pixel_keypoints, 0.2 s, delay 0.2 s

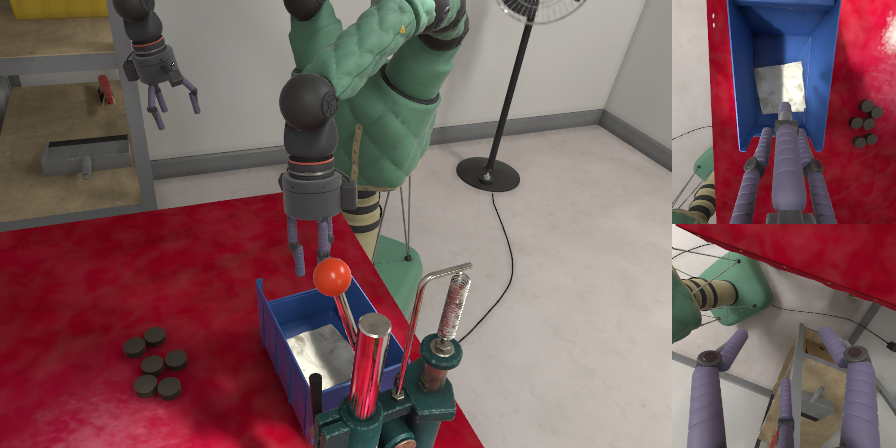R -354 -237 1191, 14 78 61, -34 62 -71, 87. L -30 66 809, 3 93 37, -58 32 -75, 34. Camera 1442, 7 -80 -60

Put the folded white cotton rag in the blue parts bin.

R320259500352321500325355500 L482434481469560484491540485
